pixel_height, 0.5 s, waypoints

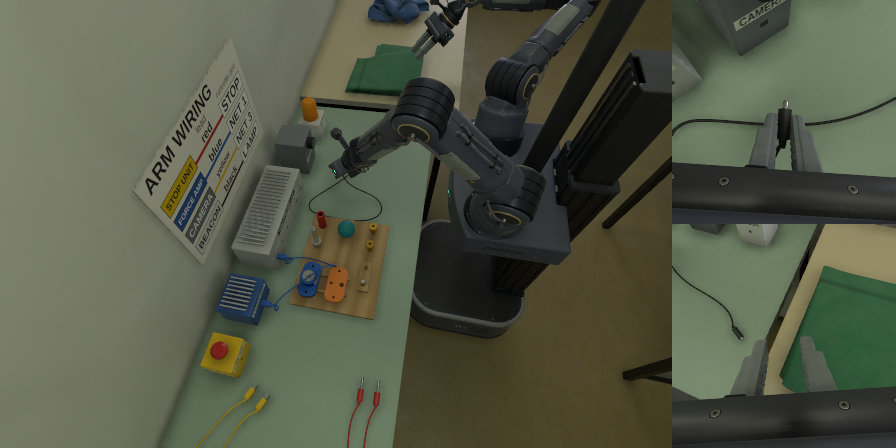R 214 778 1159, -69 71 -15, -21 0 98, 30. L -61 900 763, -33 82 47, 82 0 58, 12. Base. Camera 982, -7 85 52, 100 8 0

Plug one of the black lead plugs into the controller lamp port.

R416051204 L314196085500439500488 B500500500
